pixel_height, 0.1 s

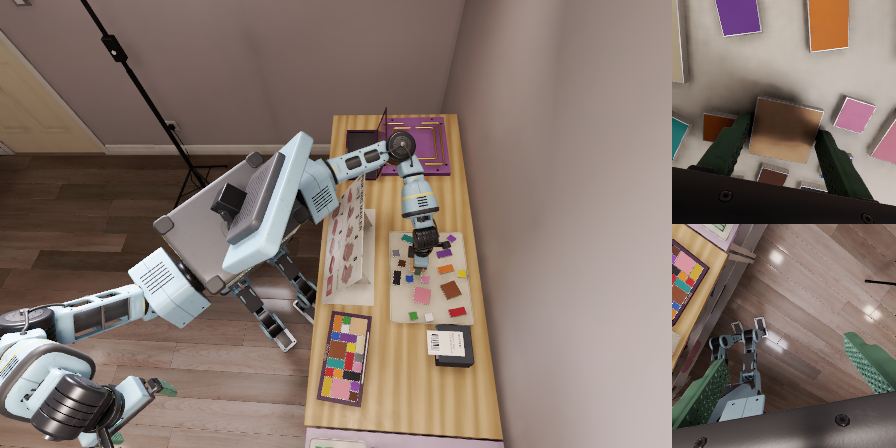R -438 781 42, 0 100 0, -73 0 -69, 110. L 214 1290 573, 0 100 0, -13 0 -99, 63. Base. Camera 1310, -6 86 51, 100 7 0

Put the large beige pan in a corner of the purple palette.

R143413530 L417263021500500500491 B500500500
